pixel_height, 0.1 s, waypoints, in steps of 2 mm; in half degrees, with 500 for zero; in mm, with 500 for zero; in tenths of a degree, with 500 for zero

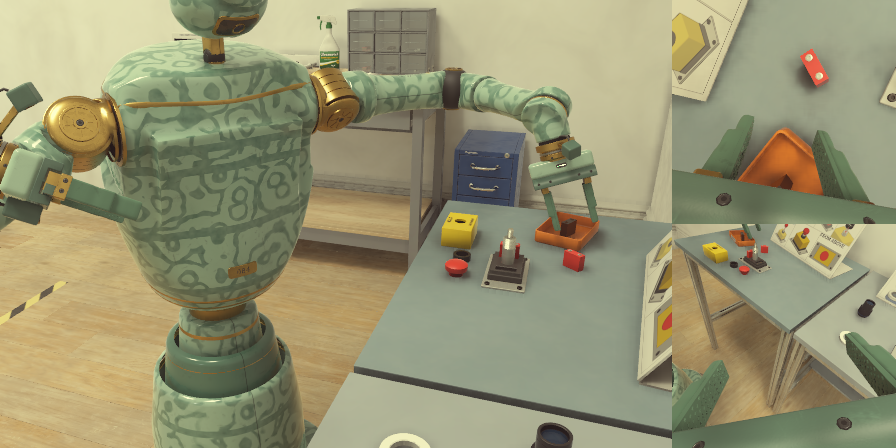R -252 245 654, 84 47 26, 45 -35 -82, 110. L 440 428 1052, 26 92 -31, -93 33 19, 56. Base. Camera 1345, -1 38 93, 100 2 0

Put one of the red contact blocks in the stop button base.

R120209550 L575221459514521502500
